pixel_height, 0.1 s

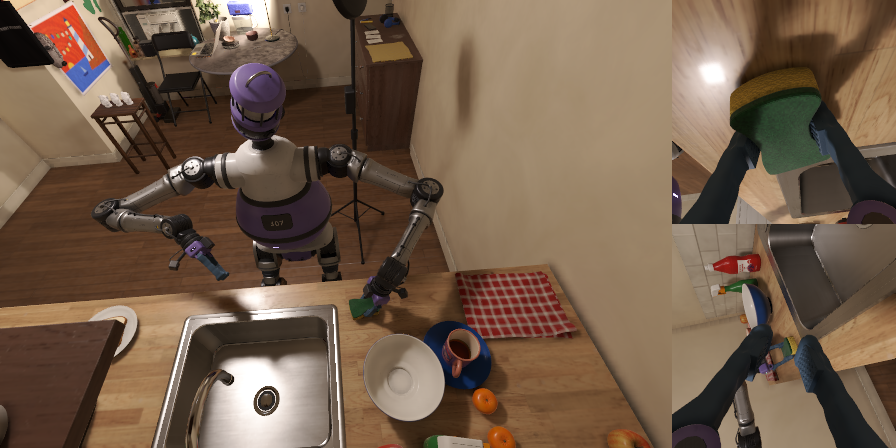R -406 805 470, 67 44 -60, -11 85 51, 22. L 45 979 433, -34 94 -8, 21 -1 -98, 37. Camera 1004, -5 78 63, 100 6 0

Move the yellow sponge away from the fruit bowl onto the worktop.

R220273199 L365305022500500500498
